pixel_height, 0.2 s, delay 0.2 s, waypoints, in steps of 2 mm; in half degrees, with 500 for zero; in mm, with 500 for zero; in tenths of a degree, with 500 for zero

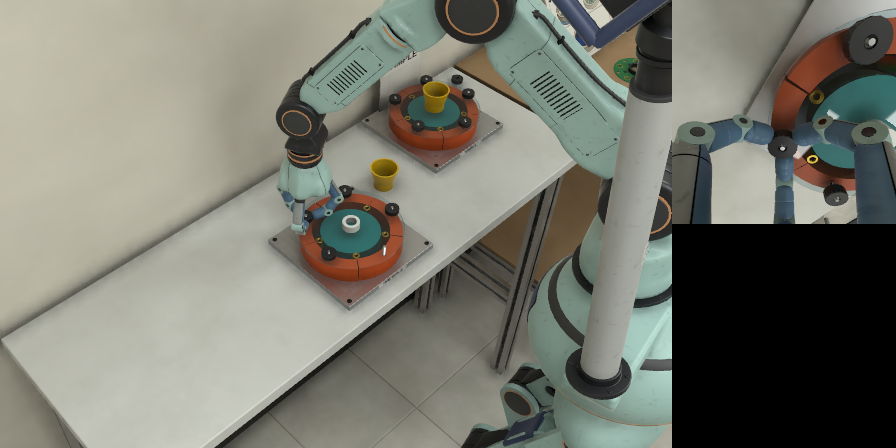R -46 1040 1013, 0 100 0, 73 0 -69, 22, tips 0 -19 132, 15 9 131, -17 10 132. Base. Camera 1932, 0 72 69, 100 -1 0

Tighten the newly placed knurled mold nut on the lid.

R306219446500578500485t500504498i496498498m505497497 B500499500
